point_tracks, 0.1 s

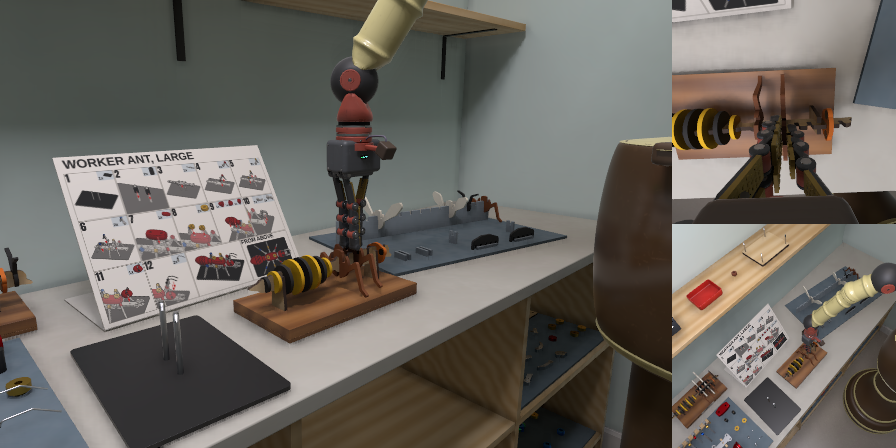R 32 26 895, 0 97 22, 74 -15 66, 5. Base. Camera 338, 0 -97 -23
0: (352.7, 171.9, 0.869)
1: (347.4, 238.0, 0.887)
2: (357.1, 235.7, 0.904)
base: (0.000, 0.000, 0.000)

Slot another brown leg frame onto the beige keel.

0: (352.7, 174.2, 0.869)
1: (348.3, 239.9, 0.890)
2: (356.0, 238.0, 0.903)
